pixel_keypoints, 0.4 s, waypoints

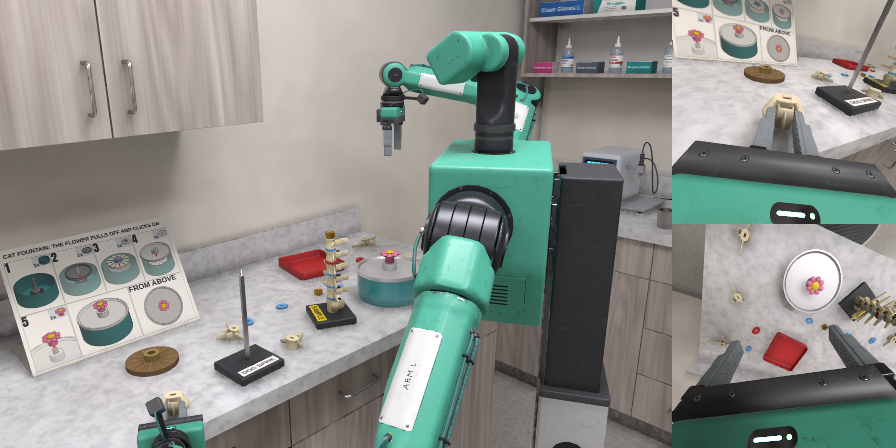R 165 -219 1664, 3 96 28, -32 27 -91, 110. L -313 358 1102, -24 -20 95, 97 -9 23, 22. Base. Camera 679, -3 -96 -28

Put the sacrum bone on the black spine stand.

R556324500561381500550391500 L334817495346765495328764496 B500500500
